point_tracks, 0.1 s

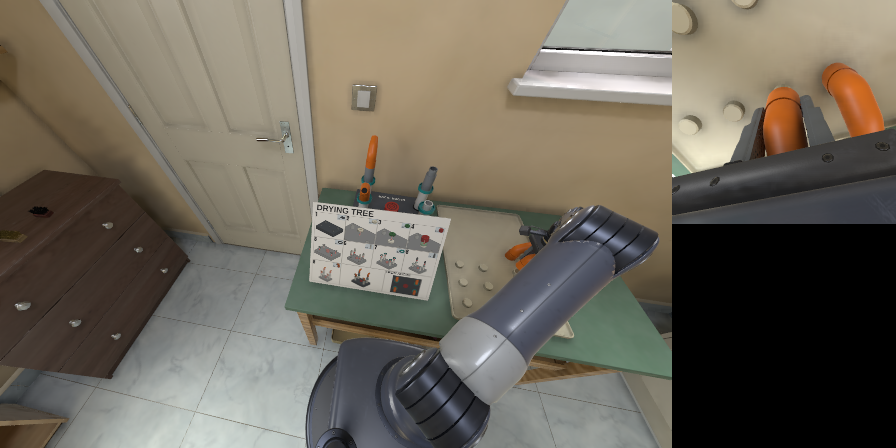R 668 137 785, 1 63 77, 21 -76 62, 37. Base. Head 10 51. Camera 769, 0 -63 -77
0: (551.2, 242.9, 0.692)
1: (528.4, 269.4, 0.767)
2: (523.2, 255.3, 0.802)
base: (0.000, 0.000, 0.000)
head: (0.169, 0.882)

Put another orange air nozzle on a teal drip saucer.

0: (550.6, 231.6, 0.670)
1: (524.8, 255.3, 0.757)
2: (523.8, 250.6, 0.769)
